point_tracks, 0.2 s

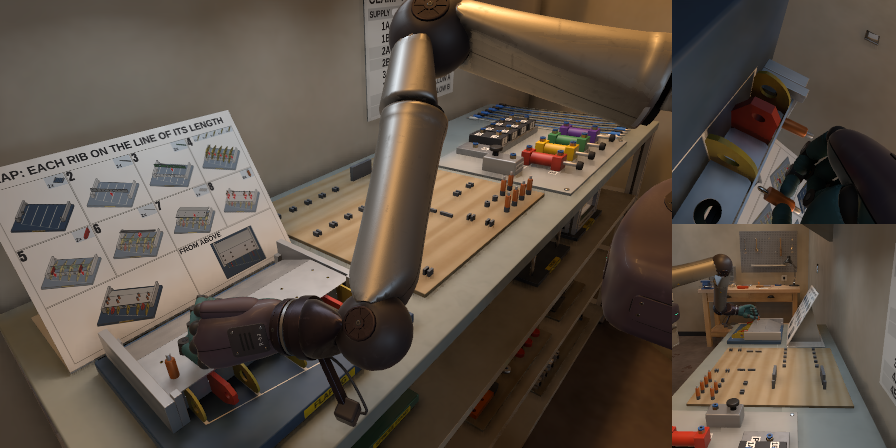R -158 124 560, -48 -11 87, -85 28 -44, 0, tips 18 34 106, 19 55 107, 6 44 64, -10 42 57, -21 41 52. Base. Camera 444, -7 -89 -46
0: (238.9, 356.2, 0.456)
1: (219.0, 317.7, 0.565)
2: (203.3, 323.7, 0.556)
3: (0.018, 0.034, 0.106)
4: (0.019, 0.055, 0.107)
5: (0.006, 0.044, 0.064)
6: (-0.010, 0.042, 0.057)
7: (-0.021, 0.041, 0.052)
base: (0.000, 0.000, 0.000)

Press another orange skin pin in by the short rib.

0: (238.9, 358.4, 0.458)
1: (218.9, 319.6, 0.566)
2: (203.6, 325.6, 0.557)
3: (0.018, 0.037, 0.105)
4: (0.020, 0.052, 0.105)
5: (0.006, 0.044, 0.065)
6: (-0.011, 0.042, 0.057)
